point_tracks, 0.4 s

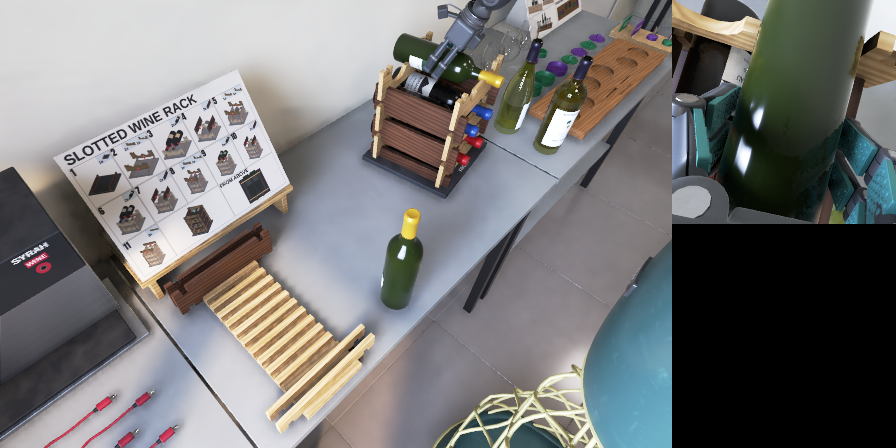R 280 -432 1175, -32 40 86, 59 -63 51, 83. Base. Camera 1708, 0 -63 -77
0: (465.3, 26.7, 1.071)
1: (430.5, 70.5, 1.148)
2: (448.3, 53.6, 1.201)
base: (0.000, 0.000, 0.000)

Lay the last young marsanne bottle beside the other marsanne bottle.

0: (471.8, 17.7, 1.048)
1: (435.9, 63.0, 1.125)
2: (453.8, 46.1, 1.177)
